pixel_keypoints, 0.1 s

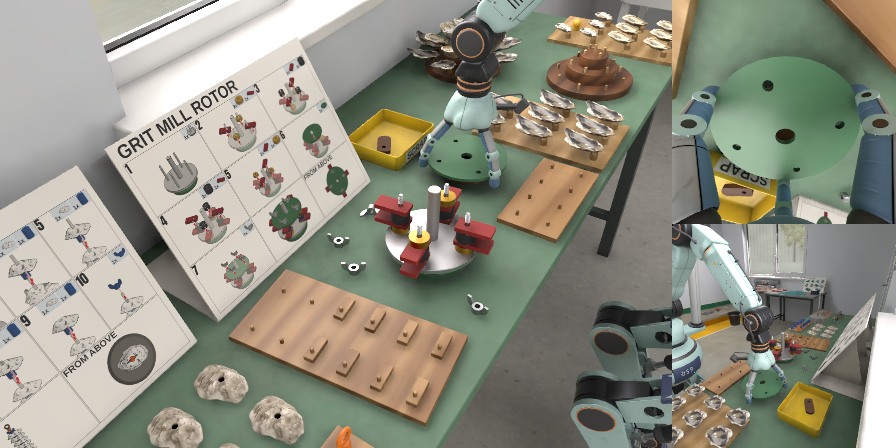R 252 -123 1169, 6 76 64, -53 57 -63, 142, tips 0 -80 146, 71 40 145, -71 40 146. Base. Camera 1441, -6 -76 -65

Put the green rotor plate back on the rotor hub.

R635297480644355479613412483t500529505i455476505m544476505 B500500500
